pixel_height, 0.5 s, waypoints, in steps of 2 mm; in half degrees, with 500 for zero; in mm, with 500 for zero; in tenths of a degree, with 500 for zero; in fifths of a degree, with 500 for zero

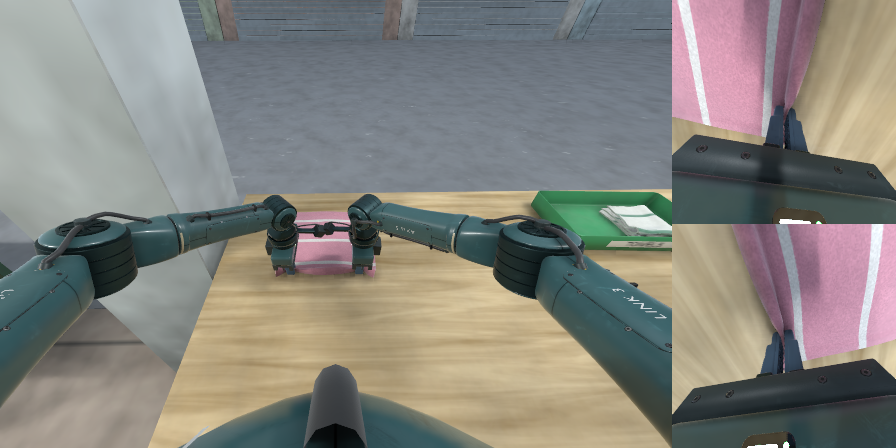R 62 567 454, -1 100 8, 3 -8 100, 4. L -120 567 452, 1 100 8, -3 8 -100, 4. Base. Head 0 42. Camera 1382, 0 67 74, 100 0 0

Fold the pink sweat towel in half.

R360278417500500500496 L287278417499500500496 B500500500 E500504
